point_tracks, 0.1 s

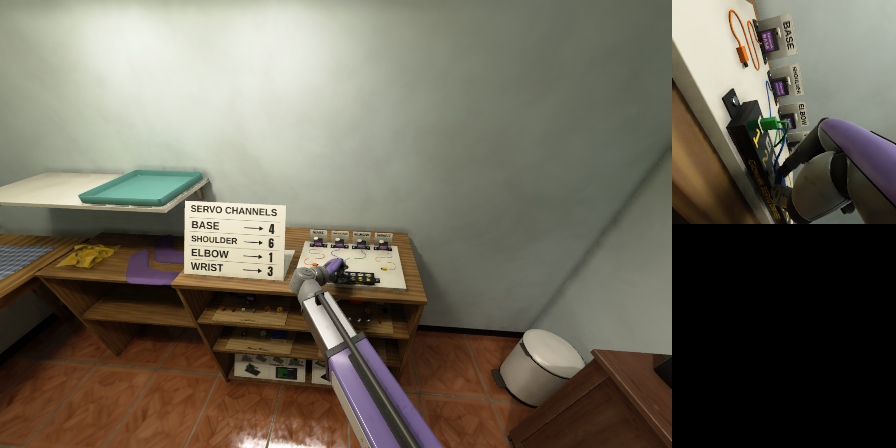R 30 205 887, 66 55 52, 10 -74 66, 0, tips 12 40 122, 16 61 122, 7 33 72, -8 29 65, -17 31 58. Base. Camera 705, 0 -84 -55
0: (321.3, 262.4, 0.824)
1: (342.7, 279.2, 0.880)
2: (343.1, 274.5, 0.893)
3: (0.012, 0.040, 0.122)
4: (0.016, 0.061, 0.122)
5: (0.007, 0.033, 0.072)
6: (-0.008, 0.029, 0.065)
7: (-0.017, 0.031, 0.058)
base: (0.000, 0.000, 0.000)

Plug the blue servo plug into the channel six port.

0: (327.0, 257.3, 0.807)
1: (344.6, 275.9, 0.872)
2: (345.9, 271.0, 0.883)
3: (0.019, 0.072, 0.103)
4: (0.022, 0.028, 0.107)
5: (0.007, 0.033, 0.071)
6: (-0.008, 0.030, 0.064)
7: (-0.016, 0.031, 0.058)
